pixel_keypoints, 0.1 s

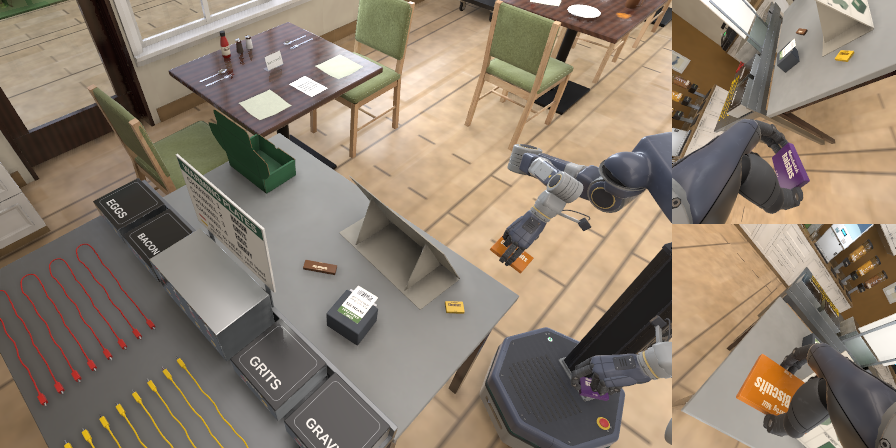R 524 86 1307, -12 56 82, -71 53 -46, 65, tips 16 7 124, 23 86 125, 6 87 125, -10 43 56, -22 42 51. L 617 387 1055, -5 78 63, 96 20 -17, 57, tips 15 -11 124, 23 -83 125, 6 -82 125, -10 -43 56, -22 -42 51. Base. Camera 2035, 0 -67 -75

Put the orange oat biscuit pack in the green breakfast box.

R694509500681532497668551503t501516499i500491500m499493499r500500500l500500500 L777695500769744501741734499t501480497i500509499m500509498r500500500l500500500 B467449561
